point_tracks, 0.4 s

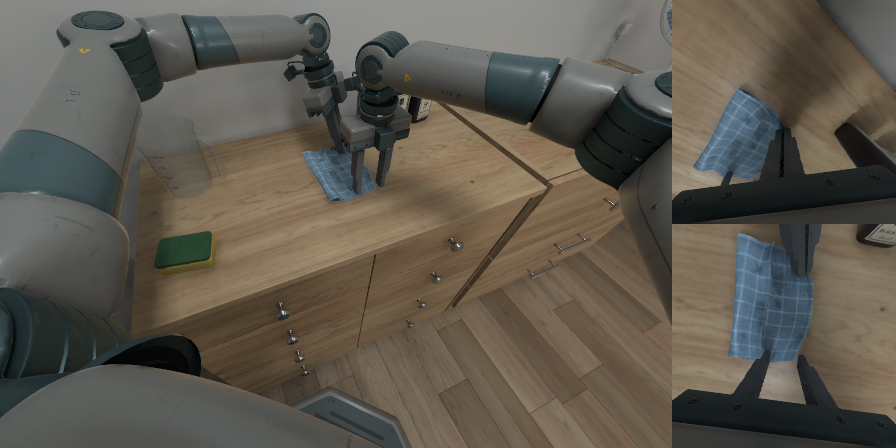R 75 -92 640, 0 64 77, 92 -31 25, 49. L 17 -202 734, 28 69 67, 38 -72 58, 2. Camera 455, 0 -63 -77
0: (373.2, 137.3, 0.547)
1: (354.1, 187.0, 0.631)
2: (380.8, 178.9, 0.649)
10: (327.8, 101.9, 0.654)
11: (342.8, 144.2, 0.741)
12: (339.7, 148.9, 0.728)

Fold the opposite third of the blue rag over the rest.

0: (372.7, 140.4, 0.552)
1: (353.9, 189.5, 0.636)
2: (380.3, 181.0, 0.654)
10: (327.8, 102.9, 0.656)
11: (342.9, 144.8, 0.743)
12: (339.4, 150.0, 0.728)
